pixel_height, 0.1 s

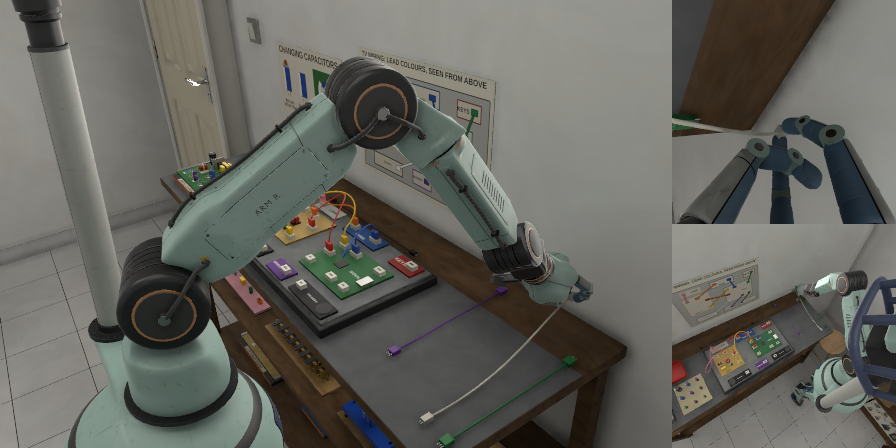R 390 667 856, 60 70 39, 56 -71 43, 17, tips 0 27 100, 11 0 144, -12 1 145. Base. Camera 758, -4 49 87, 100 8 0

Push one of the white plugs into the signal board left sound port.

R567266147499489493485t500500500i485499493m515499493 B500500500
